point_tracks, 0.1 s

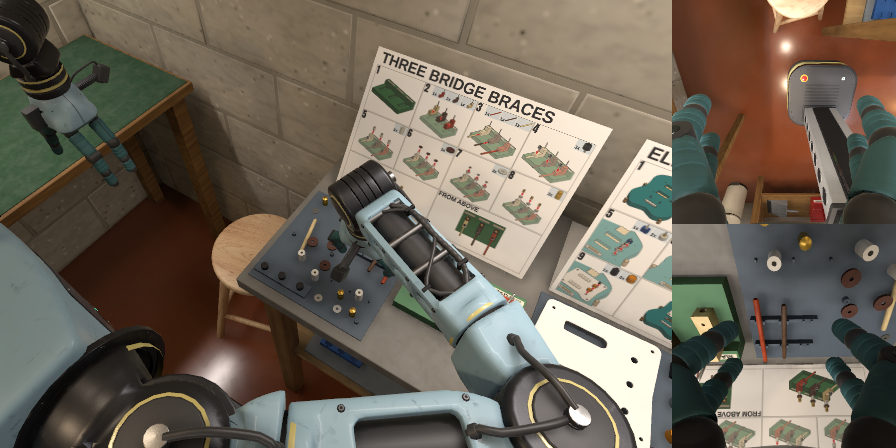R 59 46 715, 12 37 92, -85 -44 28, 72, tips 19 -43 128, 19 46 130, -19 46 130, -19 -45 130. L -404 -112 695, -2 59 81, 86 43 -29, 112, tips 19 66 131, 19 -66 131, -19 -66 131, -19 66 131. Base. Camera 1553, 2 -59 -81
0: (366.4, 224.6, 0.605)
1: (393.8, 262.9, 0.702)
2: (346.5, 238.0, 0.729)
3: (0.019, -0.043, 0.128)
4: (0.019, 0.046, 0.130)
5: (-0.019, 0.046, 0.130)
6: (-0.019, -0.045, 0.130)
10: (53.7, 94.6, 0.598)
11: (119.3, 170.8, 0.676)
12: (64.7, 140.4, 0.714)
13: (0.019, 0.066, 0.131)
14: (0.019, -0.066, 0.131)
15: (-0.019, -0.066, 0.131)
16: (-0.019, 0.066, 0.131)
base: (0.000, 0.000, 0.000)

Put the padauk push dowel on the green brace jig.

0: (385.2, 242.4, 0.636)
1: (405.9, 267.0, 0.740)
2: (373.4, 250.2, 0.759)
3: (0.019, -0.028, 0.112)
4: (0.019, 0.029, 0.113)
5: (-0.019, 0.029, 0.113)
6: (-0.019, -0.028, 0.113)
10: (53.8, 94.7, 0.598)
11: (119.4, 170.8, 0.676)
12: (64.7, 140.4, 0.714)
